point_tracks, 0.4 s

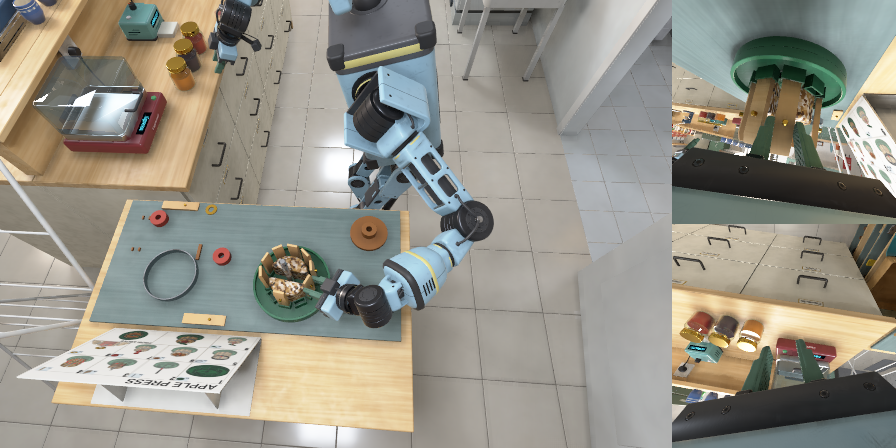R -375 -507 1186, -50 28 82, 21 96 -21, 34. L -61 160 968, -68 -10 72, -51 78 -38, 27. Base. Camera 1051, -4 -45 -89
0: (226.4, 36.6, 1.087)
1: (215.4, 55.5, 1.191)
2: (217.8, 70.2, 1.180)
10: (344.0, 295.7, 0.881)
11: (306.6, 292.4, 0.959)
12: (316.2, 277.3, 0.976)
base: (0.000, 0.000, 0.000)

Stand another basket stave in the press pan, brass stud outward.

0: (226.3, 36.4, 1.087)
1: (215.3, 55.3, 1.191)
2: (217.7, 70.0, 1.180)
10: (344.2, 296.6, 0.887)
11: (309.7, 288.8, 0.970)
12: (313.9, 282.3, 0.977)
